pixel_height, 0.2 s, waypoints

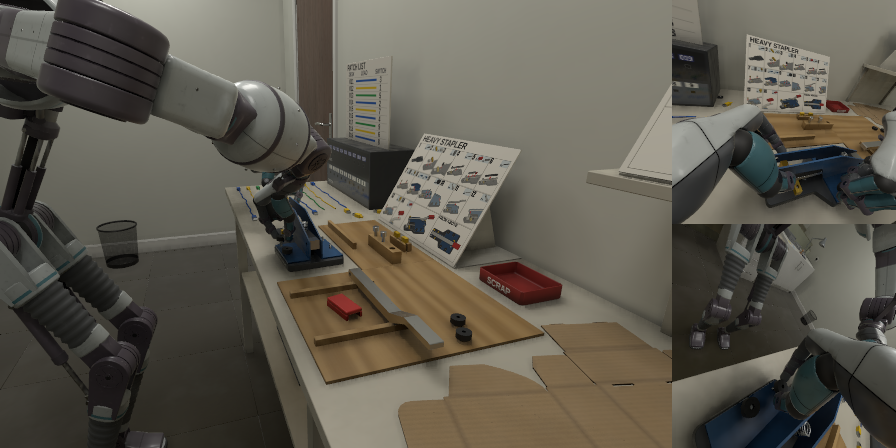R -135 329 982, 15 97 21, -81 0 59, 10, tips 22 37 153, 24 79 155, 9 55 83. L -137 282 1132, 21 71 -67, -95 0 -30, 17, tips 21 -32 153, 23 -84 154, 9 -55 93. Camera 385, 0 30 96, 100 0 0

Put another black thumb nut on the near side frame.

R280233053500500500490t501505499i501496499m500500500 L286199103500500500501t500500500i500500500m500500500
